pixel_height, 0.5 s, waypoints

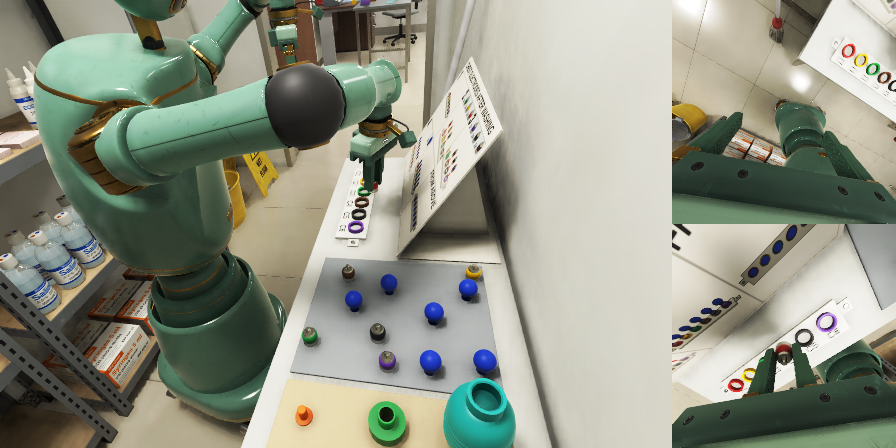R 38 404 669, -7 100 5, -61 -1 -80, 23. L -137 240 972, 0 100 0, 10 0 -99, 110. Camera 489, -7 61 79, 99 11 0

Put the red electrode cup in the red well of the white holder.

R369153082501455500492 L293075249500500500500
